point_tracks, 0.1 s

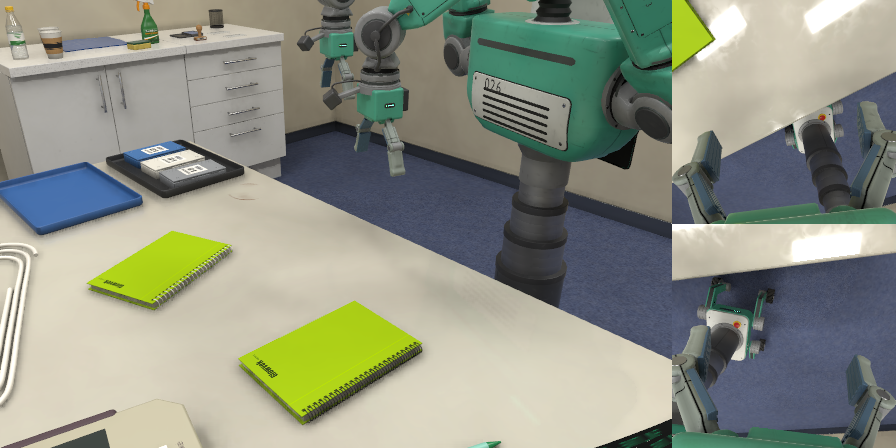R 2 -295 1299, 1 90 44, -39 -40 83, 116. L 73 -106 999, 1 90 44, -39 -40 83, 116. Base. Camera 546, -1 -90 -44
0: (335.2, 36.7, 1.247)
1: (348.3, 98.8, 1.243)
2: (324.4, 86.0, 1.356)
10: (378.6, 92.7, 0.947)
11: (360.4, 150.4, 1.055)
12: (396.1, 174.8, 0.943)
base: (0.000, 0.000, 0.000)

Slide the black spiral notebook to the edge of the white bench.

0: (336.1, 36.3, 1.244)
1: (349.1, 98.6, 1.240)
2: (325.1, 85.7, 1.353)
10: (379.9, 92.9, 0.944)
11: (361.3, 150.5, 1.053)
12: (397.3, 175.2, 0.941)
base: (0.006, -0.015, 0.000)
